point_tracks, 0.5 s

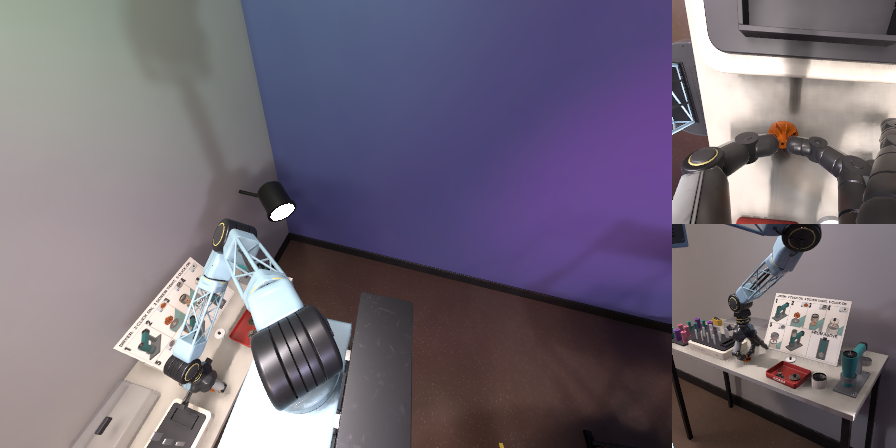R -514 669 1043, 0 69 73, -96 -21 20, 8, tips 0 -18 158, 30 122 159, 0 13 159, -30 120 161. Camera 1234, 0 -68 -73
0: (200.1, 377.0, 0.956)
1: (214.3, 385.0, 1.040)
2: (208.6, 382.8, 1.046)
3: (0.000, -0.018, 0.158)
4: (0.030, 0.122, 0.159)
5: (0.000, 0.013, 0.159)
6: (-0.030, 0.120, 0.161)

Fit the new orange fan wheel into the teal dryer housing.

0: (198.7, 376.1, 0.946)
1: (212.4, 384.0, 1.031)
2: (208.2, 382.4, 1.035)
3: (0.000, -0.006, 0.150)
4: (0.030, 0.108, 0.170)
5: (0.000, -0.007, 0.147)
6: (-0.030, 0.106, 0.171)
